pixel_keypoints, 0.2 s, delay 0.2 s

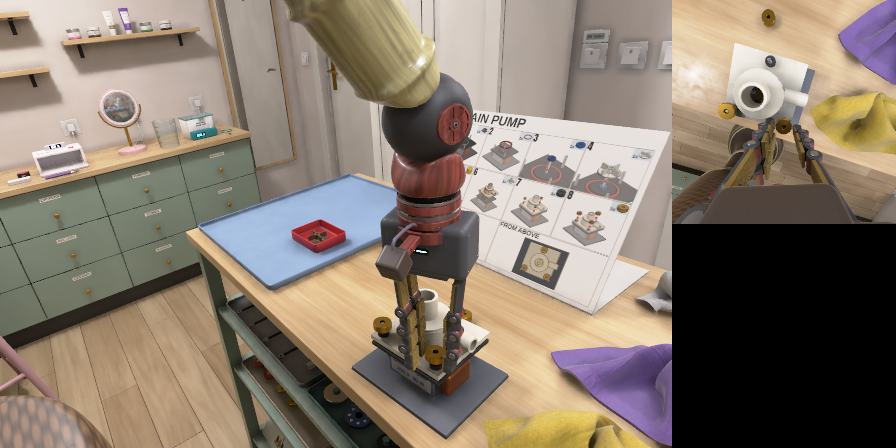R 115 151 518, 11 90 42, 84 14 -52, 29. Camera 466, -11 -90 -42

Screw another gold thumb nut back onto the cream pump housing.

R595558496575686484621689510
